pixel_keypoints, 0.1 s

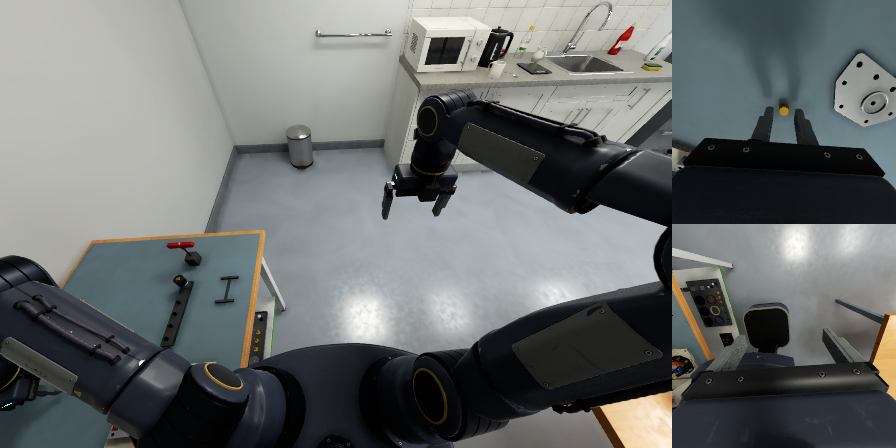R 173 -28 542, 0 63 78, 100 -6 5, 110. L -728 415 616, 0 63 78, -47 -68 56, 30. Base. Camera 775, 0 -63 -78

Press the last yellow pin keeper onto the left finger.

R589417500 L174726500225720500221750500 B500500500
